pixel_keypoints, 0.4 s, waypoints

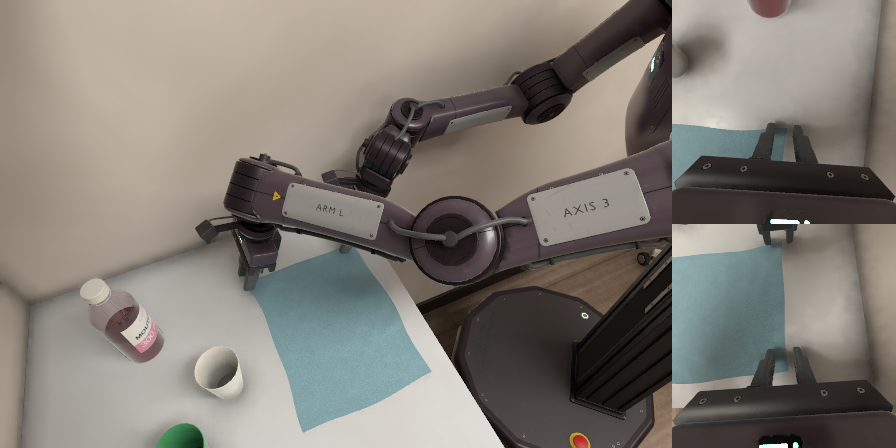R 12 34 838, -36 73 57, -42 -68 60, 26. L -168 101 796, -26 73 63, -43 -68 60, 26. Camera 1445, -5 -64 -76

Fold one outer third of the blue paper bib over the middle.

R530461512511541511501517511 L421516511409570510416597511
